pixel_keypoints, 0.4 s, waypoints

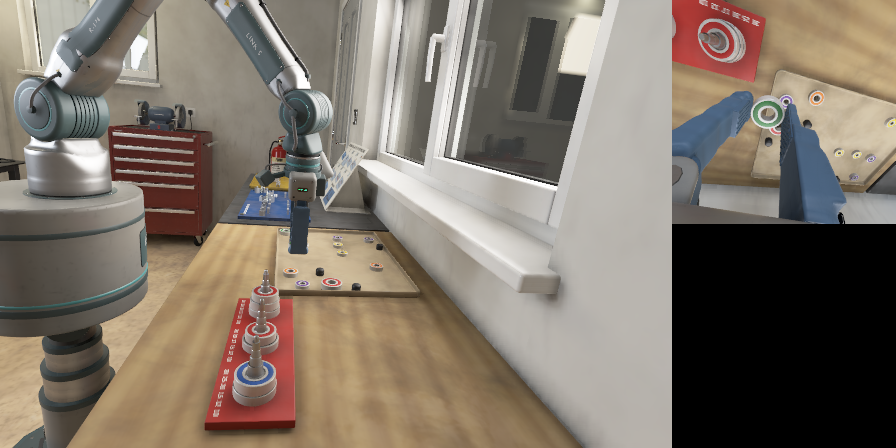R -77 31 732, -10 92 38, -12 -39 91, 39. Base. Camera 1156, 9 -96 -27

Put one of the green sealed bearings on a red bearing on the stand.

R435457244431575257434553263 B500500500
